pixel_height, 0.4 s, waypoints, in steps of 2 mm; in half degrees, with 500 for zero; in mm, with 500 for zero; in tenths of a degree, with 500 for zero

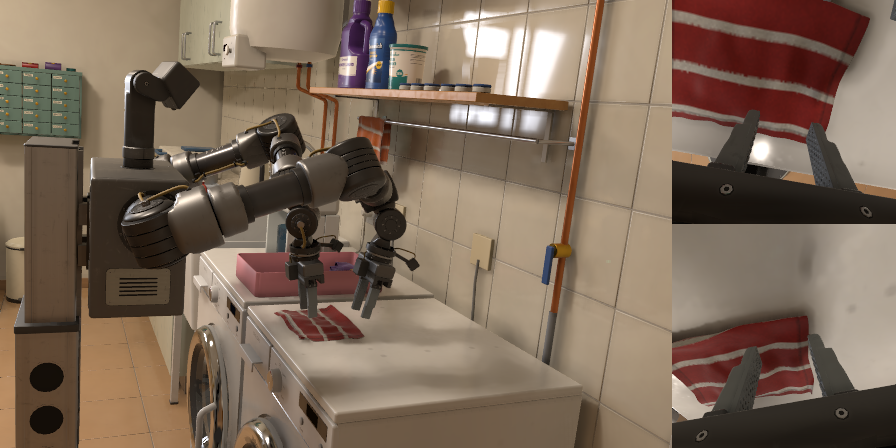R 98 459 1451, -22 97 -5, 36 3 -93, 46. L -24 464 1441, 13 99 7, 36 2 -93, 46. Base. Camera 1375, 2 18 98, 100 -8 0

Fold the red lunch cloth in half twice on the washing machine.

R359319447501501505500 L315323444502501503500 B500500500
